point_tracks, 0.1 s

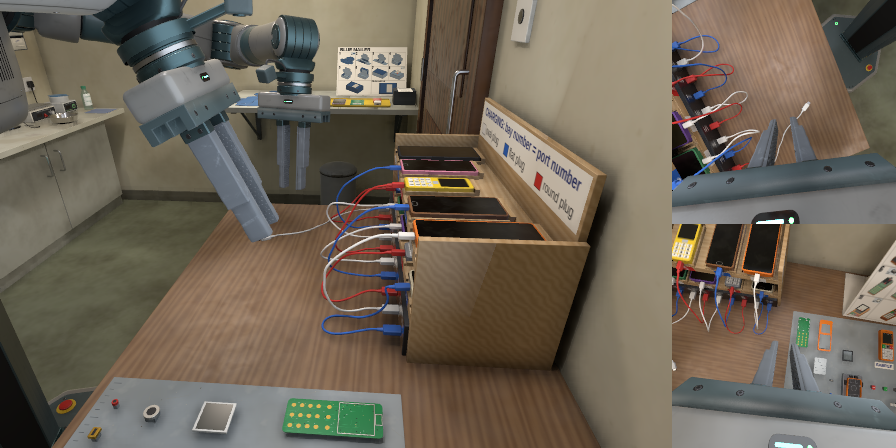R -82 -3 442, 41 83 38, -8 45 -89, 23. L -86 -82 798, -5 95 30, -94 -15 31, 24. Camera 416, 0 -89 -45
0: (200.6, 117.8, 0.396)
1: (264.6, 211.8, 0.461)
2: (255.0, 229.2, 0.422)
10: (292.8, 118.1, 0.762)
11: (281.4, 179.7, 0.805)
12: (301.6, 182.4, 0.792)

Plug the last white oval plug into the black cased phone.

0: (200.5, 117.7, 0.396)
1: (264.5, 211.6, 0.461)
2: (255.0, 229.1, 0.422)
10: (286.5, 129.3, 0.773)
11: (275.0, 188.3, 0.822)
12: (292.2, 192.8, 0.800)
